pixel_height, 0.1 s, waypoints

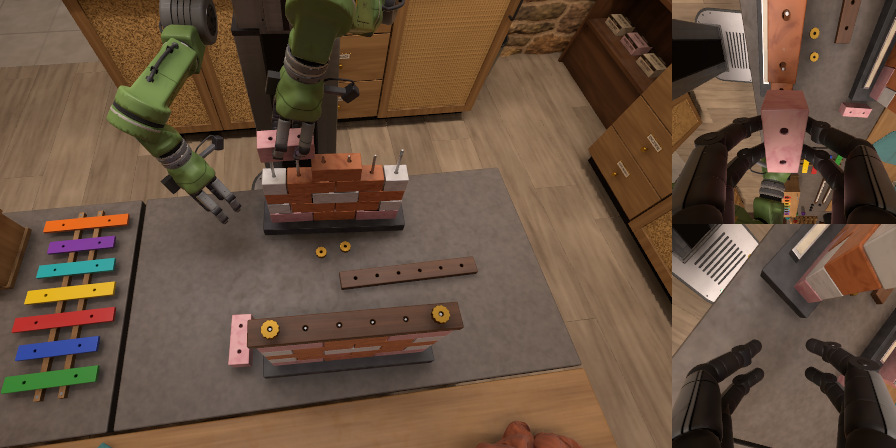R -236 672 405, 30 94 -13, 70 -31 -64, 48, tips 19 -32 147, 18 32 147, -18 33 146, -18 -32 147. L -75 482 425, -26 97 -3, 11 0 -99, 33, tips 18 24 146, 18 -25 146, -18 -25 146, -18 24 145. Base. Camera 782, 2 88 48, 100 -2 0

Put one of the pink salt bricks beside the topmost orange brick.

R220205110500500500501i500500500m500499500r500500500 L280139297501506502485t500475489i500537482m500536483r500464483 B500500500
